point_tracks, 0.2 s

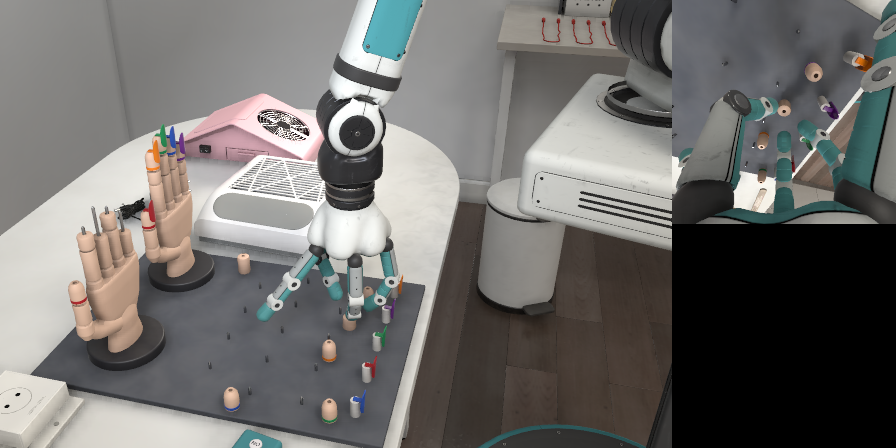R 18 99 916, 1 87 50, 68 36 -64, 33, tips 0 -24 147, 112 -37 129, 15 20 146, -14 20 146, -113 -37 129. Camera 598, -1 -87 -50
0: (348.7, 219.3, 0.856)
1: (334.7, 289.6, 0.932)
2: (362.5, 306.8, 0.899)
3: (0.000, -0.024, 0.147)
4: (0.112, -0.037, 0.129)
5: (0.015, 0.020, 0.146)
6: (-0.014, 0.020, 0.146)
7: (-0.113, -0.037, 0.129)

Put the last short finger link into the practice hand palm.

0: (347.8, 232.2, 0.866)
1: (334.7, 301.2, 0.941)
2: (360.4, 317.6, 0.910)
3: (0.000, -0.021, 0.147)
4: (0.112, -0.036, 0.130)
5: (0.014, 0.018, 0.146)
6: (-0.013, 0.018, 0.146)
7: (-0.112, -0.036, 0.130)
